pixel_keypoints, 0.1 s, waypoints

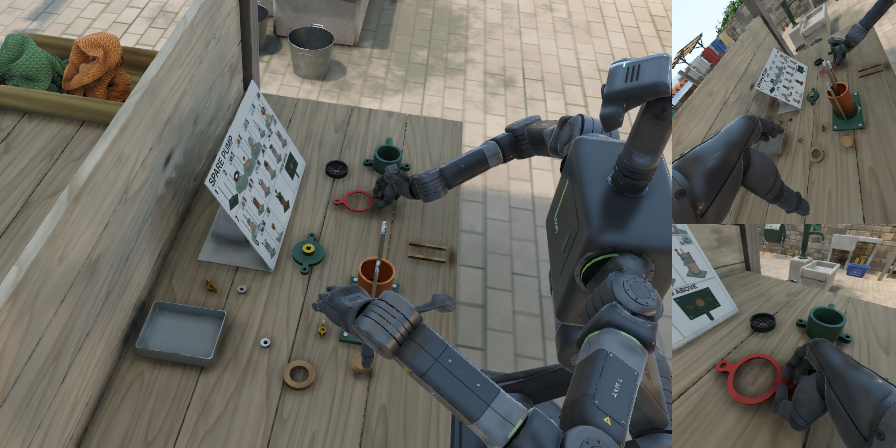R 104 -62 1797, -58 59 57, -4 -71 70, 3, tips 18 33 107, 19 58 108, 7 44 70, -10 40 62, -22 40 56. L 26 178 1086, -9 64 76, 39 73 -56, 96, tips 15 13 123, 21 -105 125, 4 -106 125, -13 -107 122, -28 -104 103. Base. Camera 2000, 6 -70 -71

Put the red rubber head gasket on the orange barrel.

R560403461534454459532449456t500507497i501493496m500500495r500501497l501501497 L523600500530704500501618500t500500500i500498500m500500501r500501500l500498500 B500500500
